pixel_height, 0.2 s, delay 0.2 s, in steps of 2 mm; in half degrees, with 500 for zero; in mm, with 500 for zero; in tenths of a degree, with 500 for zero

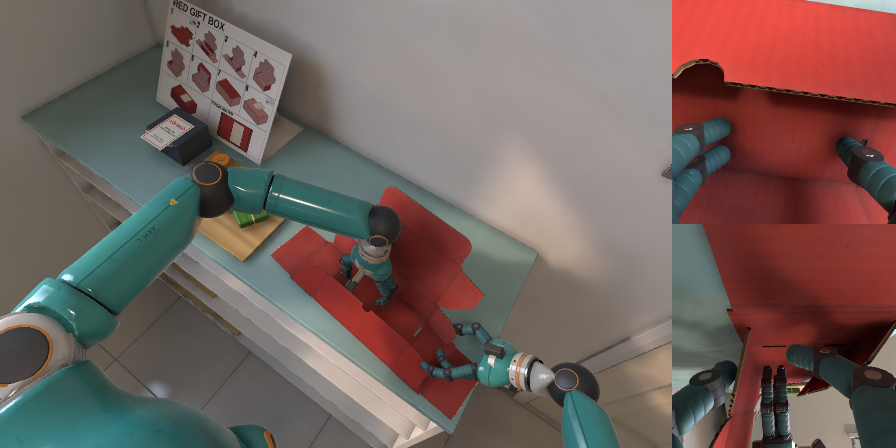R 269 782 248, -62 64 46, -60 -1 -80, 61, tips 0 -44 146, 12 10 146, -12 59 146. L 117 806 389, 0 100 -1, -78 1 62, 79, tips 0 48 146, 12 -47 146, -12 -49 147. Base. Camera 1645, 5 82 56, 100 -7 0

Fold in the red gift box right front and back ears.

R451350433500500499507t500496500i500504500m500504500 L363287412499500501505t500499502i500493500m500495501 B500500500
